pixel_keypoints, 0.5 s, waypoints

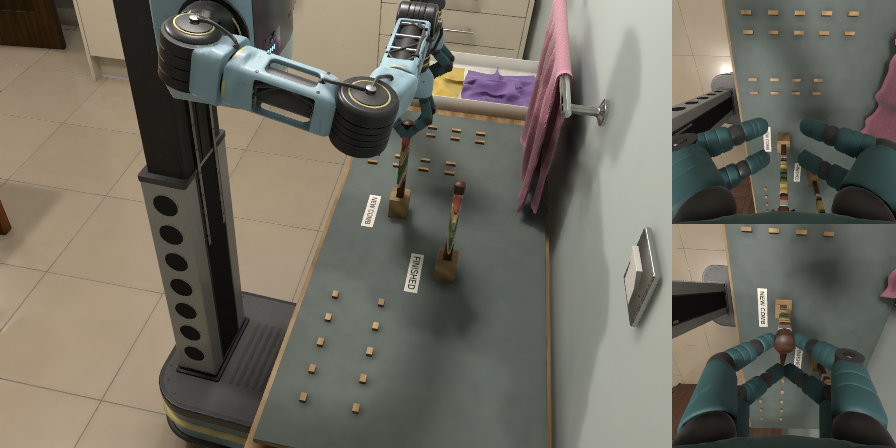R 141 -191 1329, -1 76 66, 99 12 -12, 16, tips 18 -16 130, 19 17 130, -19 6 127, -19 -6 127. L 183 -318 1471, -2 75 66, 98 16 -15, 26, tips 19 21 109, 19 -21 109, -19 -21 109, -19 21 109. Base. Camera 976, 2 -75 -66

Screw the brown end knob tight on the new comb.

R568271505560348509565356502t500512496i500481492m500493497r500507497 L588206500593285500570281500t500500500i500500500m500500500r500500500 B500500500
